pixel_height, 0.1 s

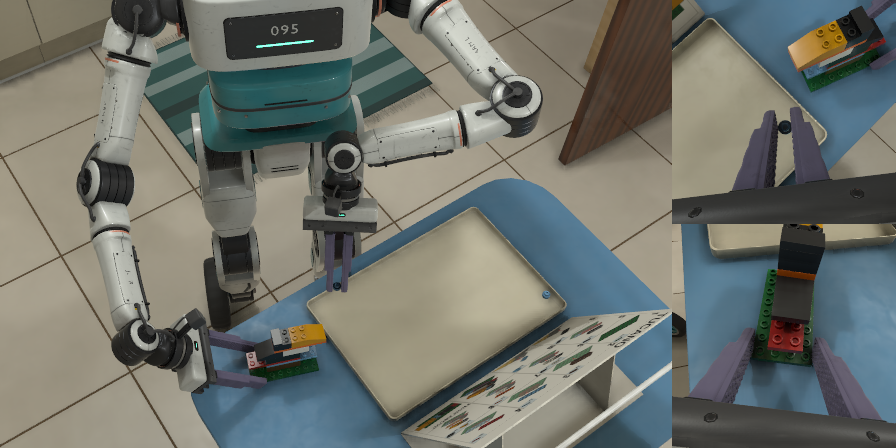R -113 1445 683, 71 68 18, 24 0 -97, 62. L 38 1340 798, -1 88 -48, -100 0 4, 15. Base. Camera 1462, 2 82 57, 100 -3 0

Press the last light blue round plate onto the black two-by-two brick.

R253364014500500501490 L317294135500518500496
